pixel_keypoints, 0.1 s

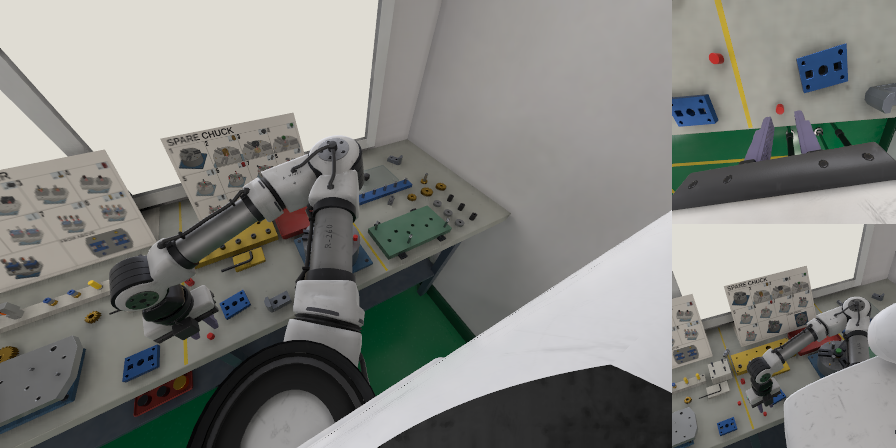R -301 238 512, 0 66 75, 83 -42 37, 30. Base. Head -26 49. Camera 1450, 0 -66 -75

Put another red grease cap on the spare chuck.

R342632530356671523382649527 B500500500
